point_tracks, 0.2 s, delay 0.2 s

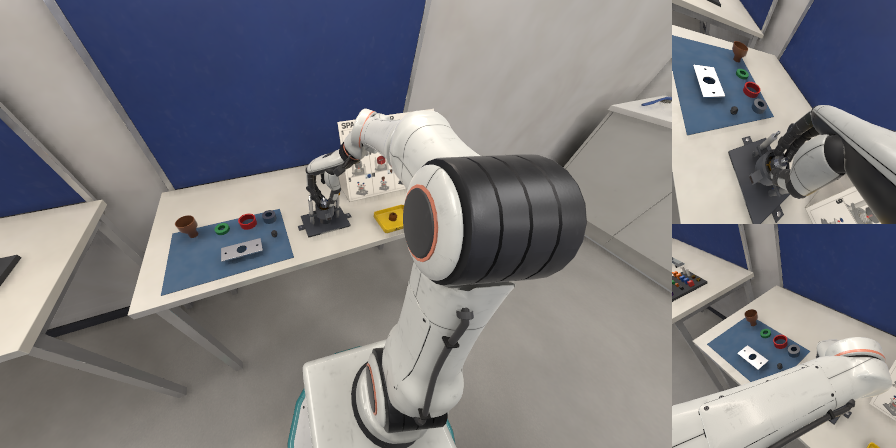R -40 -82 759, 0 70 71, -83 -40 39, 20, tips 22 44 176, 33 85 178, 9 85 177, -14 61 80, -31 59 72. Camera 592, 0 -70 -72
0: (321.8, 167.9, 0.673)
1: (328.1, 201.0, 0.751)
2: (318.6, 196.9, 0.767)
3: (0.022, 0.044, 0.176)
4: (0.033, 0.085, 0.178)
5: (0.009, 0.085, 0.177)
6: (-0.014, 0.061, 0.080)
7: (-0.031, 0.059, 0.072)

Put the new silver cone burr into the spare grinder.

0: (321.9, 167.9, 0.673)
1: (328.9, 201.3, 0.750)
2: (318.2, 196.6, 0.768)
3: (0.022, 0.042, 0.177)
4: (0.033, 0.087, 0.178)
5: (0.009, 0.088, 0.178)
6: (-0.014, 0.061, 0.079)
7: (-0.030, 0.059, 0.072)
